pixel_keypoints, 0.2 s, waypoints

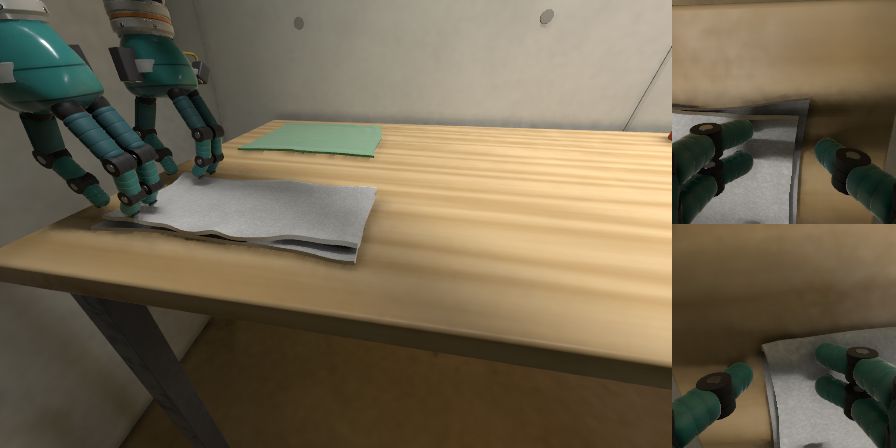R -213 -85 358, 4 89 45, 97 8 -24, 40, tips 0 -29 145, 12 28 147, -12 28 146. L -238 -31 273, 7 81 58, -97 -8 24, 39, tips 0 29 146, 12 -27 146, -12 -28 146. Base. Head -20 32. Camera 149, 0 -85 -53

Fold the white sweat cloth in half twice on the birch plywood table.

R322269509333414509370415506t500500500i500500500m500501500 L198271511261459510305463505t500500500i500500500m500500500 B500500500
